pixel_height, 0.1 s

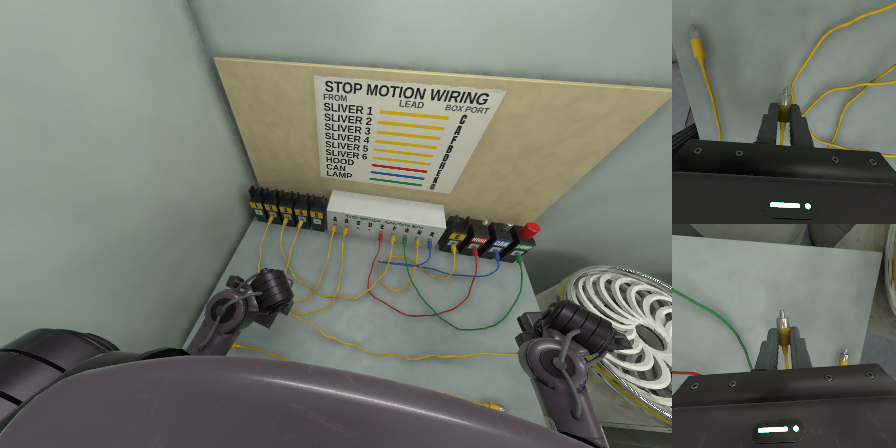R 448 598 84, 26 97 -5, -5 -4 -100, 13. L -167 609 197, -22 96 18, 38 -8 92, 13. Base. Head 10 52. Camera 679, 0 79 62, 100 0 0

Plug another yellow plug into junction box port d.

R523337090501493501487 L277295080503509500487 B500500500
